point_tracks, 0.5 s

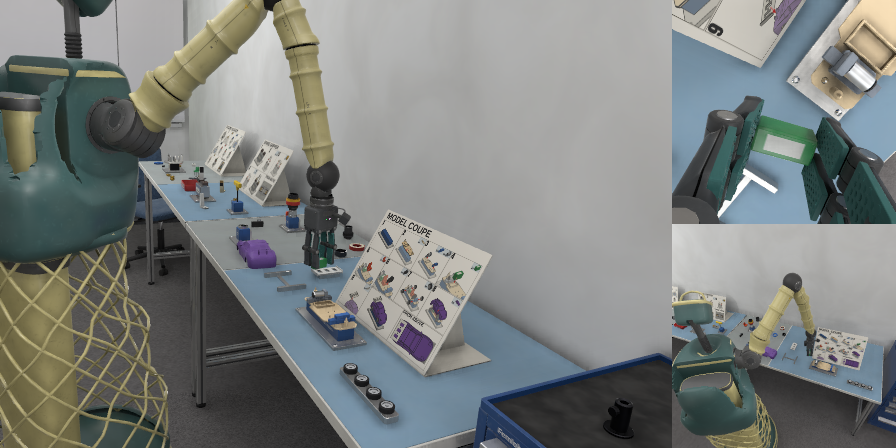R -46 94 1506, -5 96 27, -69 16 -71, 43. Base. Camera 1472, 6 -96 -26
0: (320.2, 214.9, 1.474)
1: (326.3, 254.9, 1.529)
2: (309.9, 259.7, 1.484)
base: (0.000, 0.000, 0.000)

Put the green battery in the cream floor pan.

0: (324.1, 226.0, 1.394)
1: (331.4, 269.2, 1.438)
2: (313.3, 271.9, 1.413)
